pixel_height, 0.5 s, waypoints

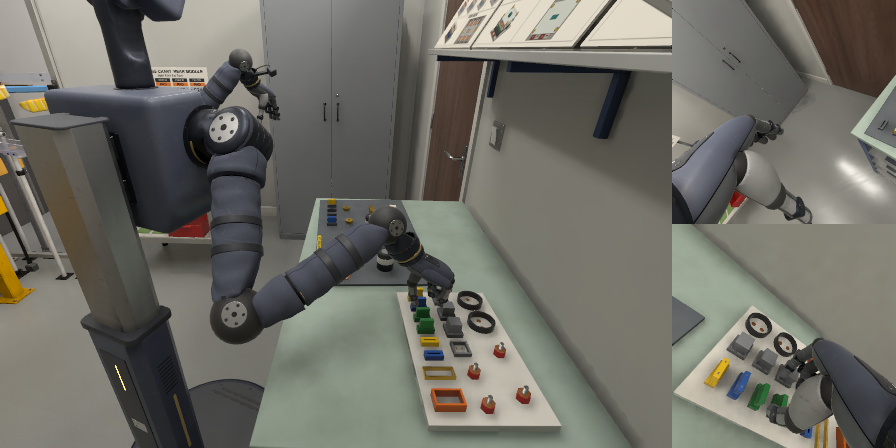R 205 492 596, 1 100 0, 100 -1 -2, 25, tips 15 18 125, 16 72 126, 7 44 66, -10 42 58, -22 41 53. L -246 232 1294, 0 100 0, -39 0 -92, 96, tips 15 12 123, 21 -106 124, 4 -106 125, -13 -107 122, -28 -104 102. Base. Camera 572, 0 45 89, 100 0 0

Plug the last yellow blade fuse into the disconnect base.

R423251091500500500501t500500500i499503500m500499508r500498507l500498506 L268119340 B500500500
